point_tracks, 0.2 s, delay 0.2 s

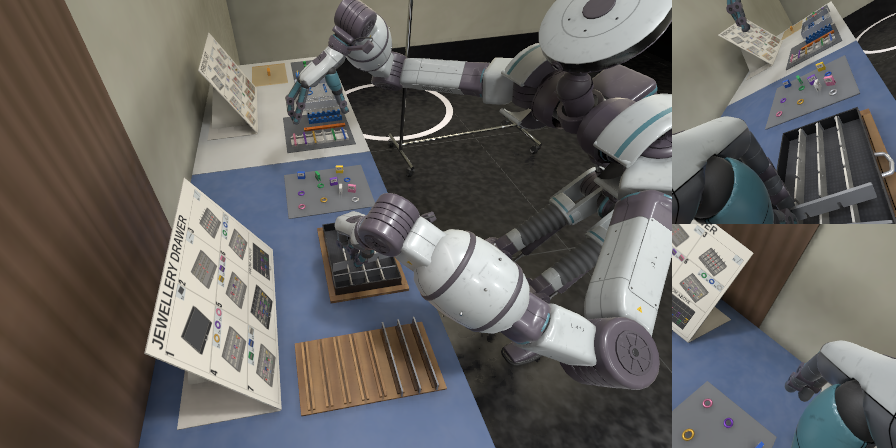R -44 -313 1092, 5 73 68, -96 23 -17, 119, tips 21 -14 152, 30 130 154, 6 130 155. L 44 78 893, 0 70 72, 54 61 -59, 0, tips 21 -48 153, 25 -65 155, 9 -55 79. Base. Camera 742, -5 -73 -68
0: (315.5, 68.9, 1.011)
1: (342.8, 107.2, 1.104)
2: (295.1, 116.1, 1.080)
3: (0.021, -0.014, 0.152)
4: (0.030, 0.130, 0.154)
5: (0.006, 0.130, 0.155)
10: (356.5, 220.1, 0.807)
11: (356.8, 259.7, 0.887)
12: (351.8, 254.0, 0.899)
13: (0.021, -0.048, 0.153)
14: (0.025, -0.065, 0.155)
15: (0.009, -0.055, 0.079)
base: (0.000, 0.000, 0.000)

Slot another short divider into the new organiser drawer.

0: (315.4, 69.0, 1.011)
1: (342.7, 107.3, 1.105)
2: (295.0, 116.2, 1.080)
3: (0.021, -0.013, 0.152)
10: (354.2, 213.7, 0.838)
11: (353.8, 252.4, 0.918)
12: (350.5, 246.4, 0.931)
13: (0.022, -0.058, 0.149)
14: (0.027, -0.055, 0.151)
